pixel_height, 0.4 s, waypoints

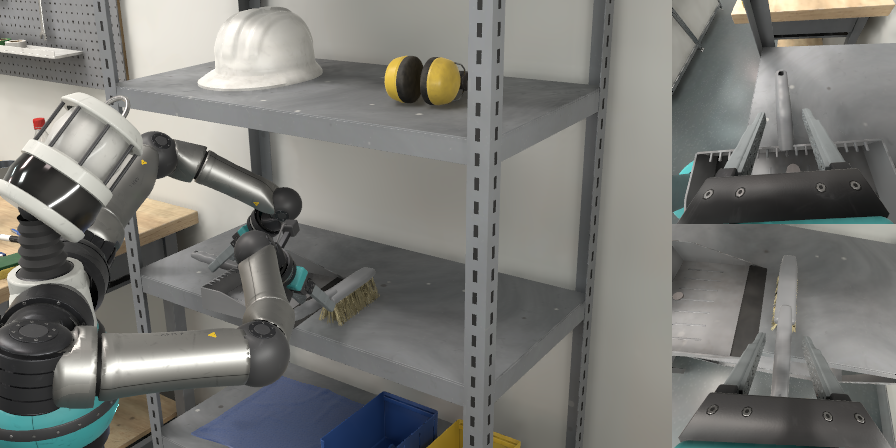R -67 696 1446, 38 71 60, 84 0 -54, 54. L -269 711 1695, -64 67 39, 52 1 85, 54. Camera 763, -1 35 94, 100 4 0

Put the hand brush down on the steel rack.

R299280124500500500500 L225242099504501483500
